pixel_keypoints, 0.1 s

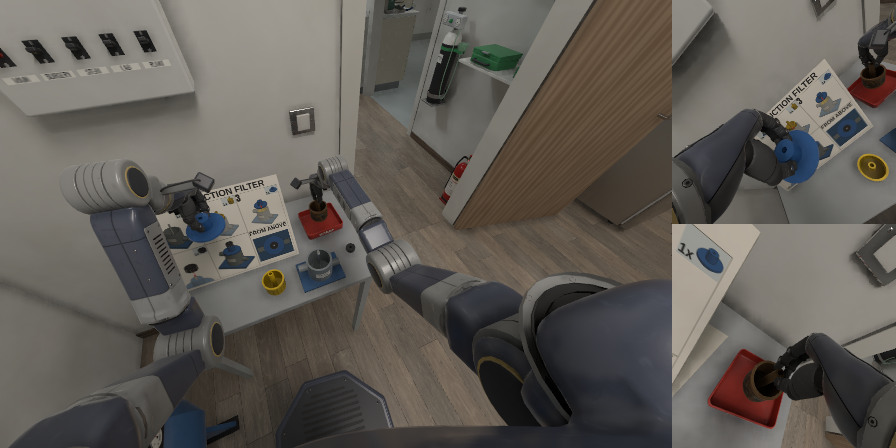R -65 -93 850, 0 63 78, -38 -72 58, 3, tips 14 38 125, 24 60 127, 6 53 125, -10 43 56, -22 42 51. L -316 -8 543, 0 63 78, 25 75 -61, 26, tips 15 -25 124, 24 -66 126, 6 -66 125, -10 -43 56, -22 -42 51. Base. Camera 750, 0 -63 -78

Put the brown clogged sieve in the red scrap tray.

R479422500481463504480459497t506516495i497485495m500500500r500500500l501499501 L337434500364500508366485492t502485496i498510497m500506498r500500500l500500500 B500500500
